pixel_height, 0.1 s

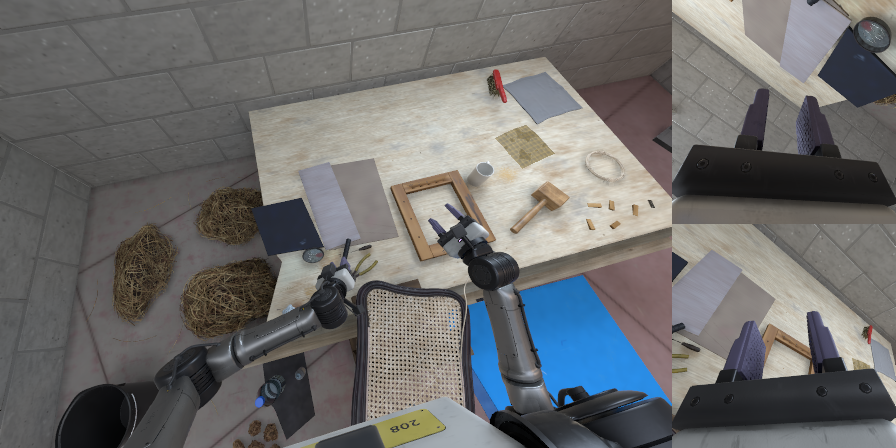R 281 582 265, -37 28 89, 59 -66 46, 45. L 11 724 164, 16 68 71, -84 48 -26, 31. Base. Camera 1032, 0 92 39, 100 0 0

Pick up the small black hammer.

R441214453520487461500 L339265309508539541500 B500500500
